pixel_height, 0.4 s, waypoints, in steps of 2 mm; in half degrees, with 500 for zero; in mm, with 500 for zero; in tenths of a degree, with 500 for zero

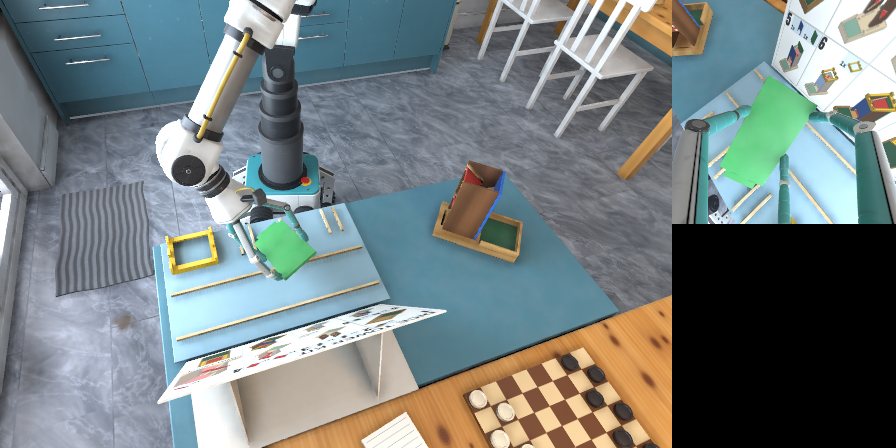R -65 703 463, 52 84 -15, -71 33 -63, 93, tips 0 -63 203, 39 26 200, -41 25 200. Base. Camera 1572, 6 78 62, 100 -7 0

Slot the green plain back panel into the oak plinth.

R349219451466484454485t500532499i489476497m510479497 B500500500
